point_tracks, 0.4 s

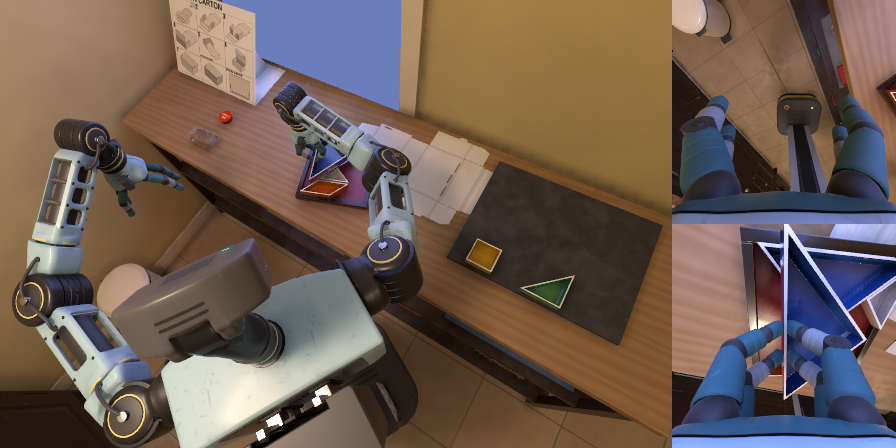R -61 -214 1079, 23 43 87, 96 6 -28, 0, tips 18 -6 130, 19 8 131, -19 7 131, -19 -6 130. L -453 -74 879, 15 41 90, 87 -48 8, 112, tips 19 66 131, 19 -66 131, -19 -66 131, -19 66 131. Base. Camera 963, -15 -41 -90
0: (302.4, 126.3, 0.974)
1: (311.7, 152.6, 1.082)
2: (317.9, 152.6, 1.076)
3: (0.018, -0.006, 0.130)
4: (0.019, 0.008, 0.131)
5: (-0.019, 0.007, 0.131)
6: (-0.019, -0.006, 0.130)
10: (118.3, 165.8, 0.772)
11: (176.2, 180.2, 0.885)
12: (127.6, 205.7, 0.874)
13: (0.019, 0.066, 0.131)
14: (0.019, -0.066, 0.131)
15: (-0.019, -0.066, 0.131)
16: (-0.019, 0.066, 0.131)
base: (0.000, 0.000, 0.000)

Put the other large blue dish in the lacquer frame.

0: (291.5, 128.7, 0.984)
1: (301.9, 154.4, 1.092)
2: (307.8, 154.8, 1.086)
3: (0.018, 0.023, 0.111)
4: (0.019, -0.036, 0.091)
5: (-0.019, -0.035, 0.092)
6: (-0.019, 0.034, 0.095)
10: (118.3, 165.9, 0.771)
11: (176.2, 180.2, 0.885)
12: (127.6, 205.7, 0.874)
